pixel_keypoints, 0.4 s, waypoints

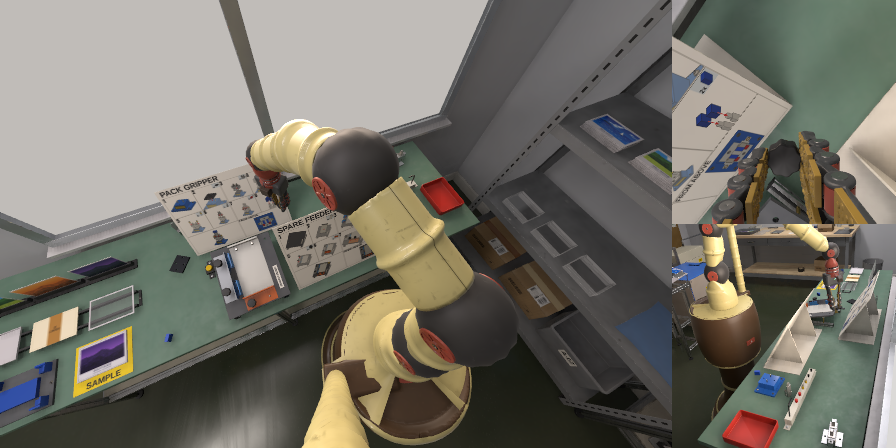R -209 -79 890, -4 38 92, 90 42 -13, 26. Base. Camera 948, 0 -47 -88

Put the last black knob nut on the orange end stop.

R402464456409487458418487467 B500500500
